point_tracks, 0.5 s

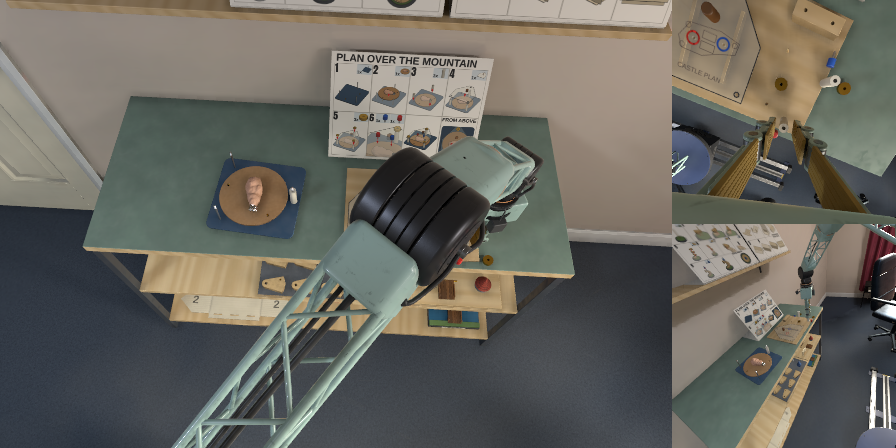R 331 43 1248, -2 46 89, 98 -17 11, 34. Base. Camera 2021, 1 -46 -89
0: (479.2, 218.0, 1.141)
1: (455.7, 242.1, 1.245)
2: (476.1, 238.3, 1.251)
base: (0.000, 0.000, 0.000)

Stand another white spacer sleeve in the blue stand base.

0: (477.5, 220.9, 1.153)
1: (454.5, 244.4, 1.257)
2: (474.7, 240.6, 1.262)
